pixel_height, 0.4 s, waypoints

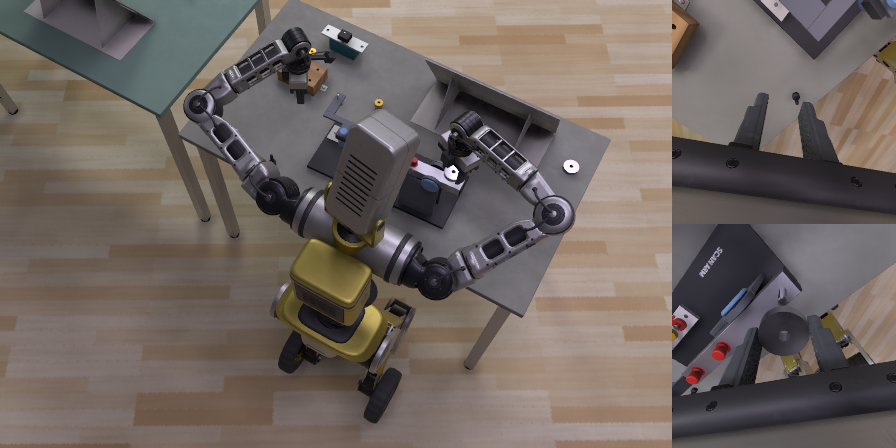R 291 1543 911, 0 100 0, 52 0 -85, 48. L -115 1551 1170, 0 100 -1, -1 -1 -100, 32. Base. Camera 1826, -1 90 44, 100 1 0

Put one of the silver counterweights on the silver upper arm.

R459171268500500500490 L300093275 B500500500
